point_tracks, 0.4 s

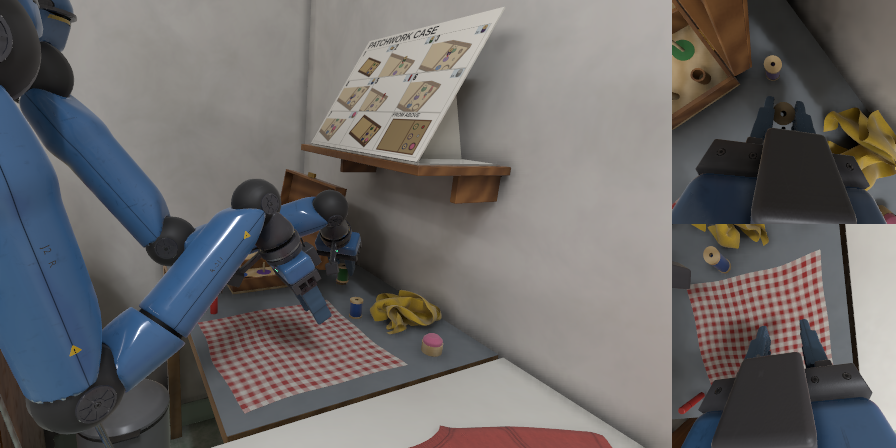R -37 149 727, 38 81 45, 47 24 -85, 44. L 19 106 1011, 14 62 77, 95 14 -28, 29. Base. Camera 420, 6 -97 -24
0: (284.8, 254.4, 0.673)
1: (306.7, 299.7, 0.754)
2: (322.2, 314.7, 0.700)
10: (336.1, 237.2, 0.918)
11: (352.3, 267.7, 1.004)
12: (333.5, 264.3, 1.017)
base: (0.000, 0.000, 0.000)

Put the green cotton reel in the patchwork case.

0: (284.6, 254.4, 0.673)
1: (306.6, 299.6, 0.754)
2: (322.1, 314.6, 0.700)
10: (308.6, 231.4, 0.927)
11: (319.2, 260.6, 1.019)
12: (311.5, 259.4, 1.024)
